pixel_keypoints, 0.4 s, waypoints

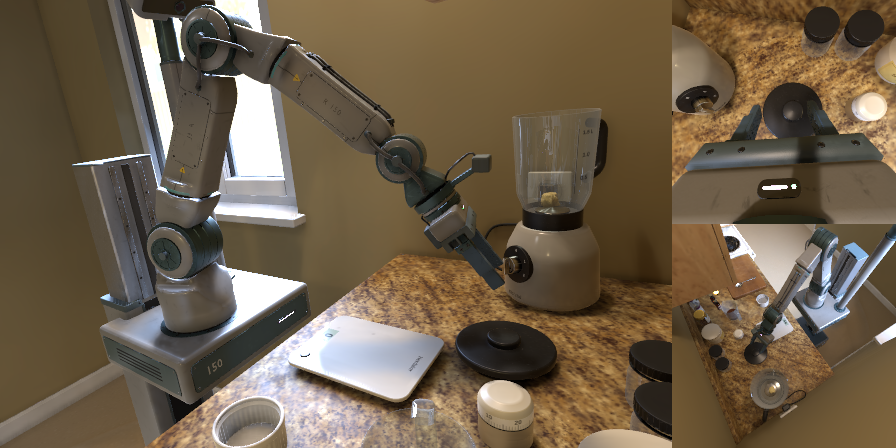R 243 70 624, 64 77 1, -33 29 -90, 66. Camera 406, -12 -96 -27

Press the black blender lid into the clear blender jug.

R611551509660619510661663505
